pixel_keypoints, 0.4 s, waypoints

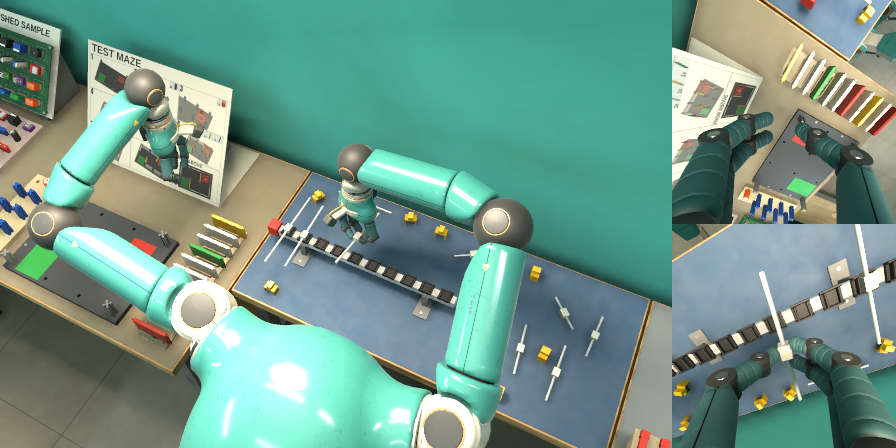R 49 23 1375, 5 57 82, -66 -60 46, 8, tips 0 -12 145, 12 13 147, -12 13 147. L -337 -114 1376, 5 57 82, -2 82 -57, 24, tips 0 21 145, 12 -20 147, -12 -20 147. Base. Camera 1262, -5 -57 -82

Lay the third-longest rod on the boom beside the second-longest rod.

R484461516490514517484508514t500509496i500493498m500494498 L327361500341429502343409499t500500500i500499499m500499499 B500500500
